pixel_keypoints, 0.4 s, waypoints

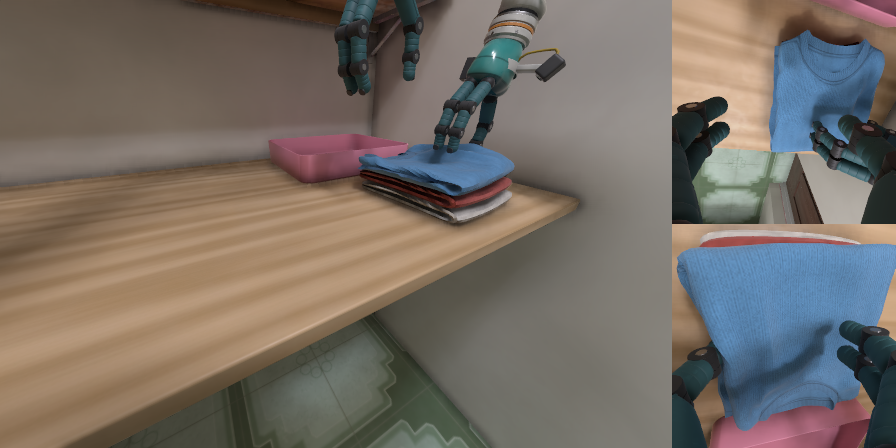R 213 -131 392, -25 90 35, -74 5 -67, 92, tips 0 -55 146, 12 53 147, -12 54 147. L 69 -207 318, 13 81 57, 75 -46 48, 93, tips 0 55 146, 12 -54 147, -12 -55 146. Base. Head 2 28. Camera 954, 0 -88 -47

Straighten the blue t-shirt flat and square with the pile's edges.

R661267523637391515615375528i500500500m500500500 L547111500571268497521286504t500500500i500500500m500500501 B500500500 E500500
